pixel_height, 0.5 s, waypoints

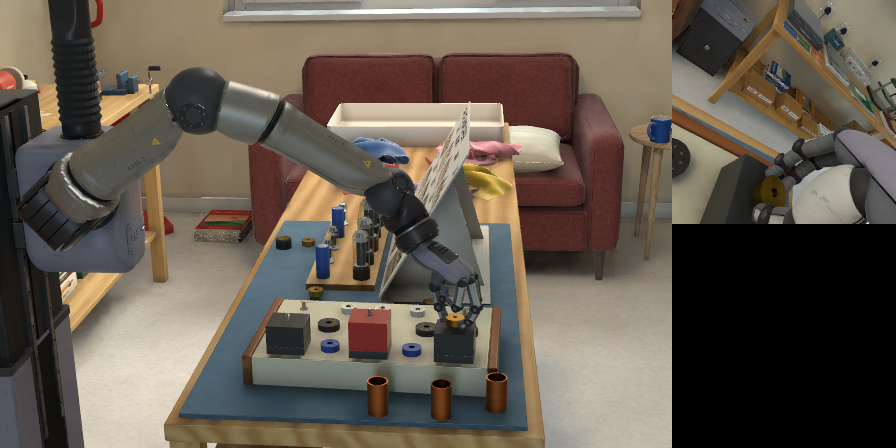R 152 605 1389, 0 100 0, 84 0 -54, 18, tips 12 24 104, 21 55 105, 5 54 105, -8 34 50. Base. Camera 718, -1 31 95, 100 3 0

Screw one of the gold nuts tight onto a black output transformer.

R454315114499608499485t502516495i498492498m500494498r500501498 B500500500
